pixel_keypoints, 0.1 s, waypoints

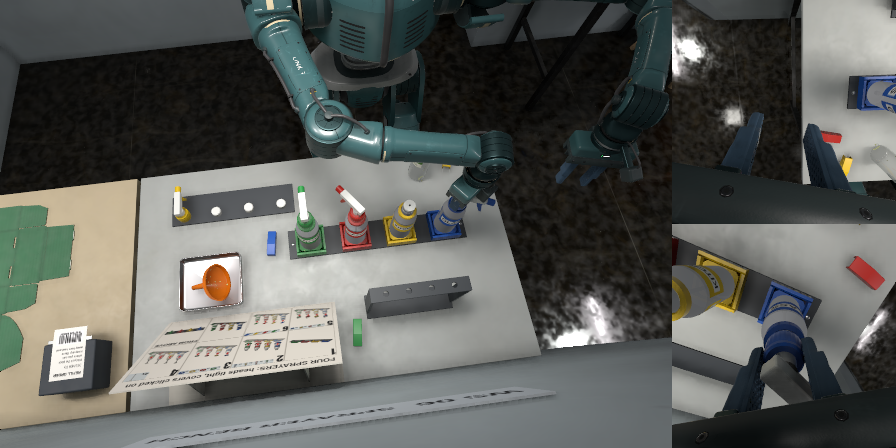R 287 -56 904, 1 34 94, 73 -64 23, 35. L 508 -98 844, 0 47 88, -99 -12 6, 40. Base. Camera 1021, -1 -34 -94

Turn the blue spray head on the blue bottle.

R640427502614468506632457498 L768376500720428500749433500
